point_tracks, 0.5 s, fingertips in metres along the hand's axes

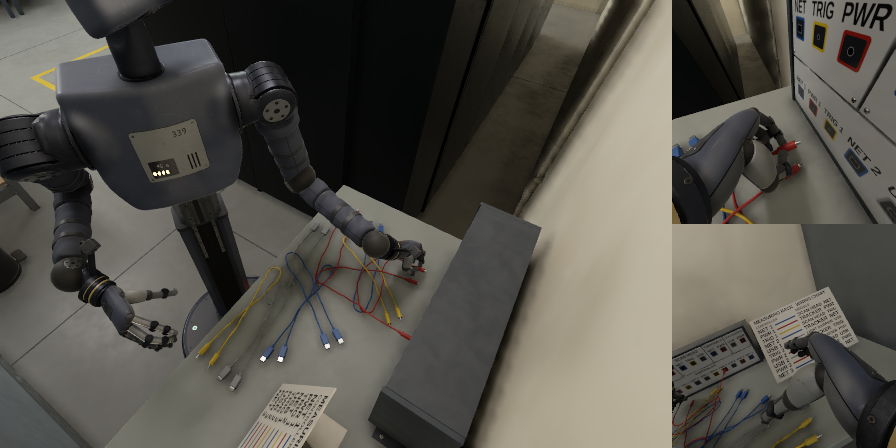R -353 190 786, 85 16 49, 31 60 -74, 96, tips 15 -12 123, 21 106 124, 4 106 125, -13 107 122, -28 104 102. L 250 140 1109, 39 77 50, -57 63 -53, 0, tips 15 -36 106, 19 -56 109, 7 -45 62, -10 -43 55, -22 -42 50. Base. Camera 979, 3 -64 -77
0: (105.6, 308.9, 0.726)
1: (171.2, 291.7, 0.828)
2: (170.0, 333.8, 0.743)
3 thumb: (0.015, -0.012, 0.123)
4 index: (0.021, 0.106, 0.124)
5 middle: (0.004, 0.106, 0.125)
6 ring: (-0.013, 0.107, 0.122)
7 little: (-0.028, 0.104, 0.102)
10: (406.2, 239.3, 1.049)
11: (416.1, 271.3, 1.104)
12: (419.0, 266.7, 1.115)
13 thumb: (0.015, -0.036, 0.106)
14 index: (0.019, -0.056, 0.109)
15 middle: (0.007, -0.045, 0.062)
16 ring: (-0.010, -0.043, 0.055)
17 little: (-0.022, -0.042, 0.050)
base: (0.000, 0.000, 0.000)

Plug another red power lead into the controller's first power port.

0: (105.7, 308.7, 0.726)
1: (171.3, 291.6, 0.828)
2: (170.1, 333.7, 0.743)
10: (416.2, 230.6, 1.071)
11: (425.4, 262.5, 1.126)
12: (428.2, 258.0, 1.137)
13 thumb: (0.018, -0.047, 0.100)
14 index: (0.020, -0.045, 0.102)
16 ring: (-0.010, -0.044, 0.055)
17 little: (-0.022, -0.042, 0.051)
